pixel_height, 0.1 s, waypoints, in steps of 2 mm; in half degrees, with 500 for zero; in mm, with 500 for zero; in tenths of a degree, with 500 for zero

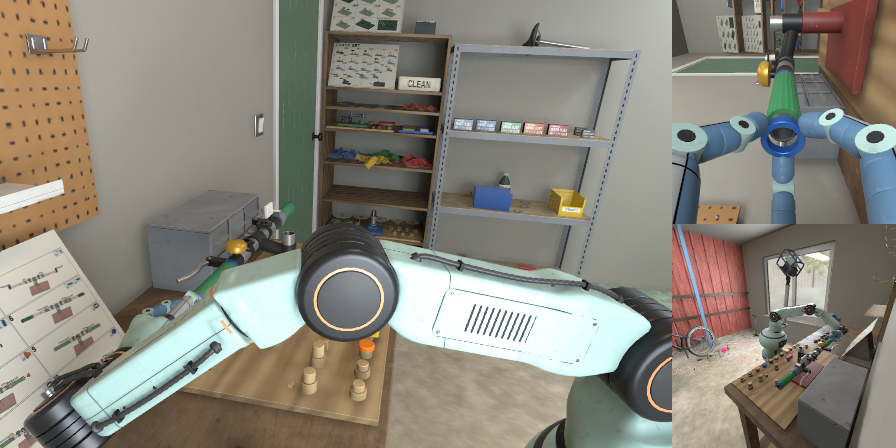R -226 384 628, 21 -1 98, -49 86 12, 26, tips 0 -21 146, 18 10 145, -19 10 146. Base. Camera 1410, 2 34 94, 100 -5 0

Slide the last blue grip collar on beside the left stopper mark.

R191305513500500500485t500517492i479488487m522486487 B500500500
